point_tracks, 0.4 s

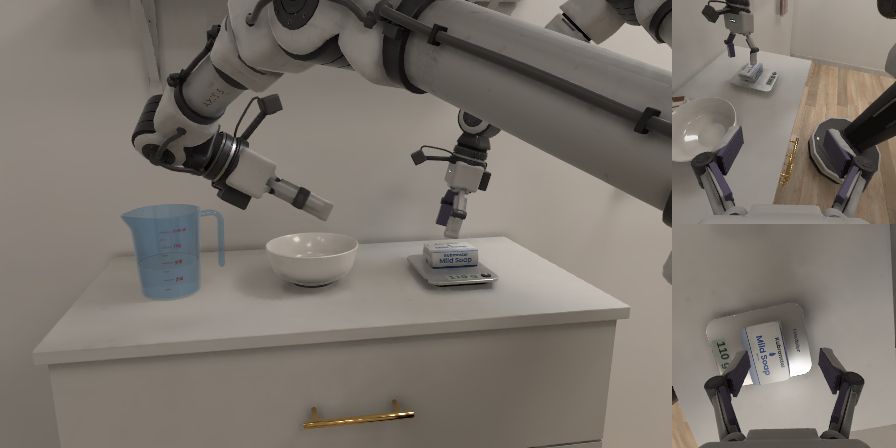R 214 9 1040, -25 94 24, 2 -24 97, 84. L -30 -25 746, 80 40 46, 41 21 -89, 96. Camera 334, -1 -97 -23
0: (464.2, 168.3, 1.012)
1: (450.3, 234.7, 0.990)
2: (440.6, 221.4, 1.091)
10: (237.8, 166.3, 0.692)
11: (329.9, 212.6, 0.695)
12: (298.9, 197.9, 0.798)

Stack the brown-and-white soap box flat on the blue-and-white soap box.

0: (424.5, 167.9, 1.043)
1: (400.7, 230.3, 1.035)
2: (410.7, 217.9, 1.130)
10: (237.2, 166.9, 0.693)
11: (329.2, 213.0, 0.696)
12: (298.4, 198.4, 0.799)
